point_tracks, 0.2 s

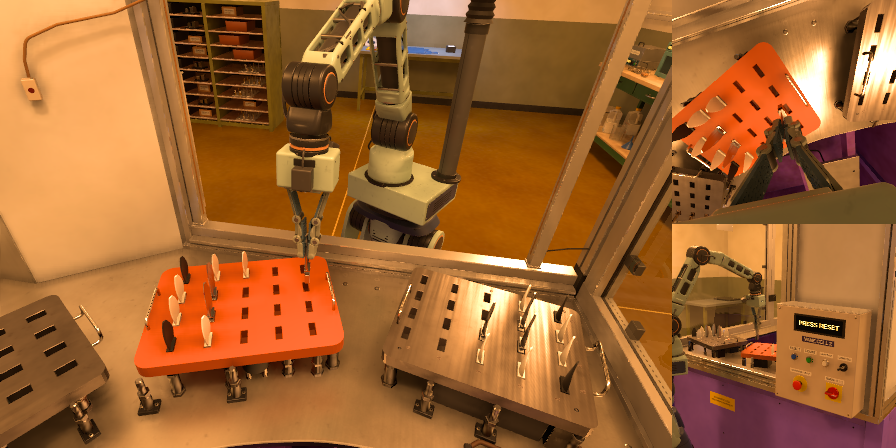R -53 42 691, -5 89 45, 98 12 -13, 5. Base. Camera 637, 3 -84 -54
0: (307.4, 184.5, 0.637)
1: (299.6, 244.6, 0.692)
2: (312.9, 246.4, 0.689)
base: (0.000, 0.000, 0.000)

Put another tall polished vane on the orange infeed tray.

0: (275.5, 182.4, 0.642)
1: (271.7, 242.8, 0.696)
2: (282.3, 243.8, 0.694)
